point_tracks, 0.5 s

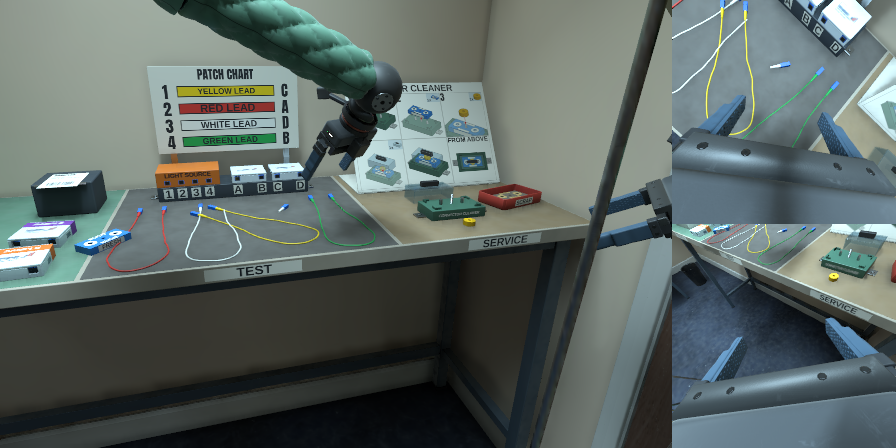R 405 2 676, -75 31 59, 46 -39 80, 110. L -19 -115 912, -44 60 67, 68 -27 68, 102. Base. Camera 341, 1 -93 -36
0: (693.7, 197.0, 0.606)
1: (598.9, 242.0, 0.624)
2: (597.5, 208.8, 0.728)
10: (352.8, 124.4, 0.831)
11: (345.3, 162.4, 0.953)
12: (304.7, 173.3, 0.870)
base: (0.000, 0.000, 0.000)

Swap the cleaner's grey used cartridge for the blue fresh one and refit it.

0: (693.7, 197.0, 0.606)
1: (598.8, 242.0, 0.624)
2: (597.5, 208.8, 0.728)
10: (288.7, 128.7, 0.801)
11: (285.3, 167.9, 0.921)
12: (240.8, 180.4, 0.832)
